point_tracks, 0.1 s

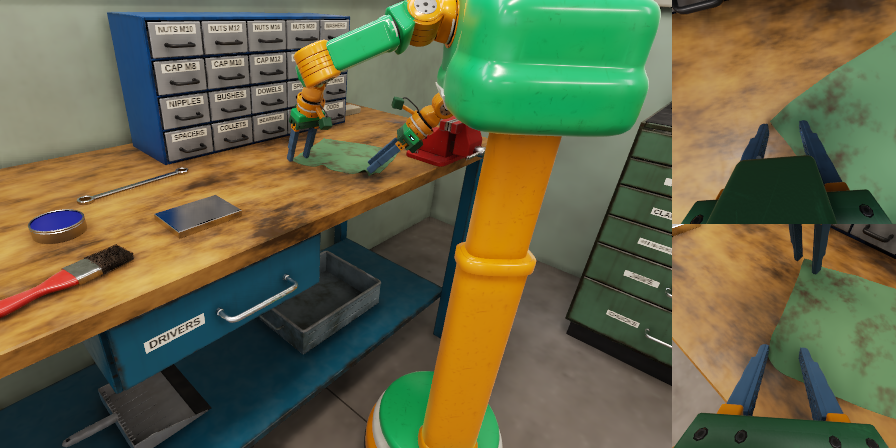R 96 -155 1103, -72 57 41, 12 -48 87, 41. L -102 -189 1151, -25 70 67, 78 -27 56, 41. Camera 1293, 4 -88 -48
0: (407.6, 133.8, 1.054)
1: (371.1, 168.0, 1.077)
2: (372.1, 159.7, 1.130)
10: (306.4, 115.6, 1.070)
11: (306.7, 151.8, 1.168)
12: (288.1, 155.8, 1.133)

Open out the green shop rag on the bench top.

0: (407.7, 134.4, 1.051)
1: (371.4, 169.2, 1.070)
2: (371.6, 160.7, 1.124)
10: (304.1, 115.8, 1.066)
11: (304.7, 152.1, 1.164)
12: (285.6, 156.1, 1.129)
